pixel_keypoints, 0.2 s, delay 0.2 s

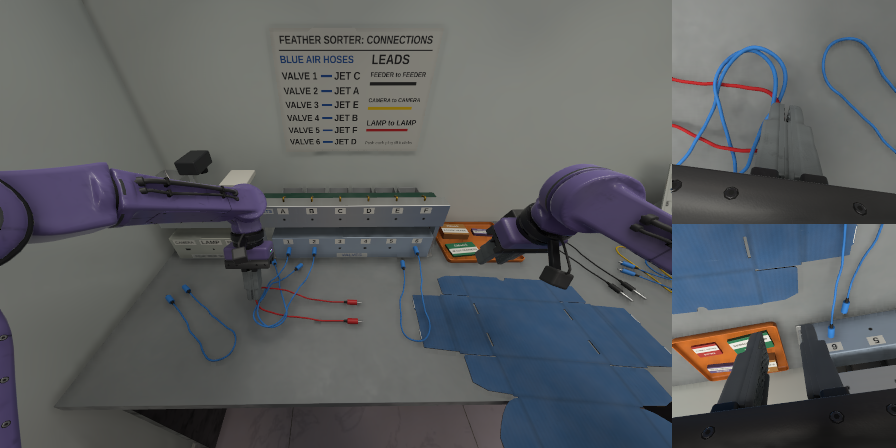R 332 69 480, -1 50 87, -100 1 -1, 30. L -193 162 530, 1 96 27, -100 1 -1, 3. Base. Head 0 38. Camera 551, 0 -79 -62

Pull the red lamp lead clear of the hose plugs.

R696507499 L411514423414587445421587445 B500500500 E500500
